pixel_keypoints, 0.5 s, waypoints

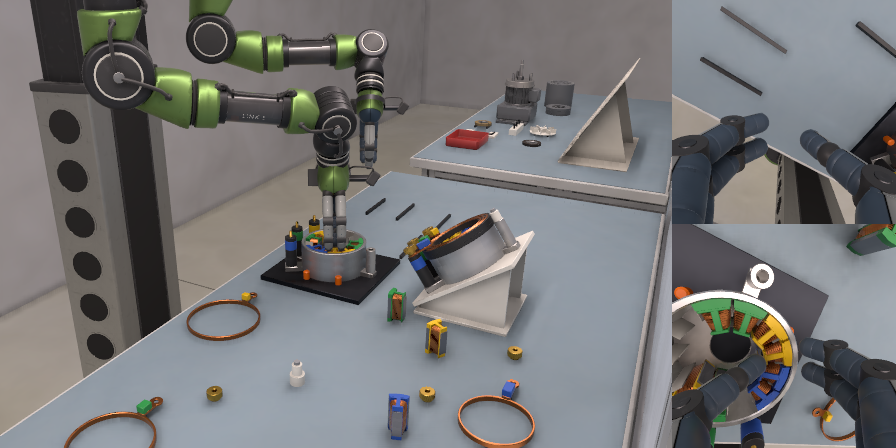R -2 30 1177, 2 100 10, 2 10 -100, 28, tips 0 -24 145, 12 21 146, -12 22 146. L 73 -147 1434, 0 92 38, -2 38 -92, 26, tips 0 22 146, 12 -21 147, -12 -21 147. Base. Camera 1365, 0 -92 -38

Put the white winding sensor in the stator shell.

R476485321482585349474604339t500500501i500501501m500501500 L533322500532404502531398498t500500500i500500500m500500501 B500500500
